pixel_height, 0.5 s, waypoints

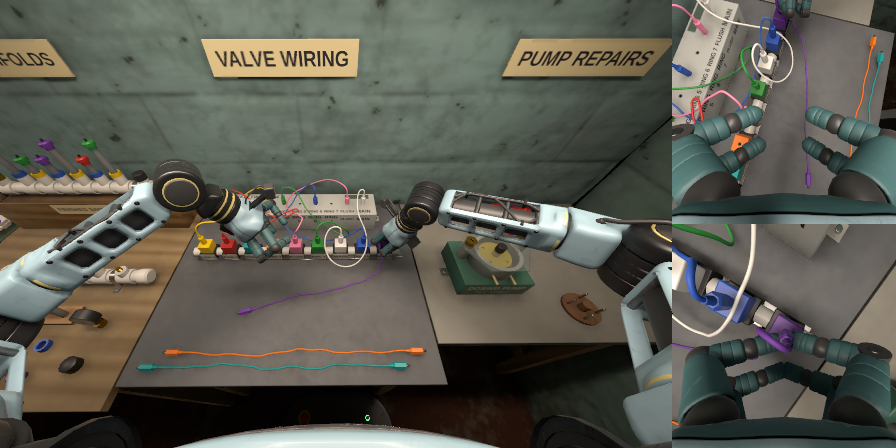R 151 523 381, -12 96 24, 86 -3 52, 5, tips 19 -9 105, 19 13 107, -19 4 109, -19 -4 109. L -117 400 309, 56 81 16, 26 1 -96, 37, tips 19 27 111, 19 -27 111, -19 -26 111, -19 27 111. Base. Head 0 49. Camera 590, 0 75 66, 100 0 0

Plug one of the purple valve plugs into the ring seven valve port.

R386248047499500500495t500514488i500478477m500476471r500524470 L283237191500500500501t500501500i500500500m500500500r500500500 B500500500
